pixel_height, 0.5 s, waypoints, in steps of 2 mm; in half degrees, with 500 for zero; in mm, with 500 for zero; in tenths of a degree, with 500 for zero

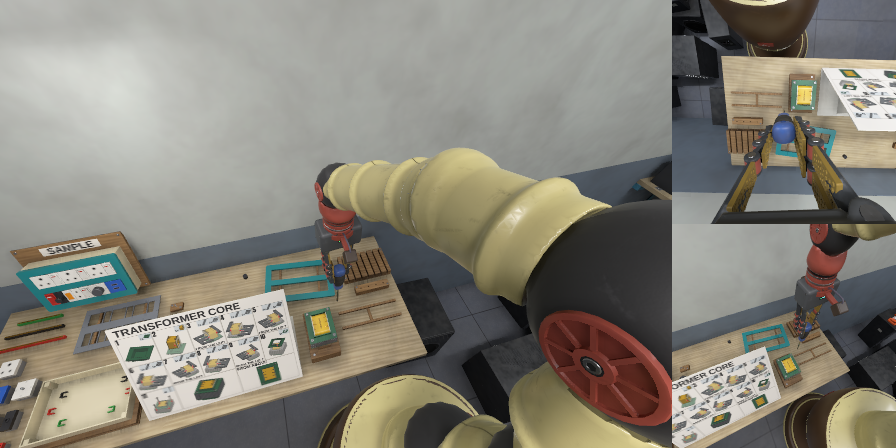R 6 610 380, 0 100 -1, -95 0 -32, 31. Base. Camera 1684, 0 75 66, 100 0 0

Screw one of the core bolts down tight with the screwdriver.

R327273536501457500495 B500500500
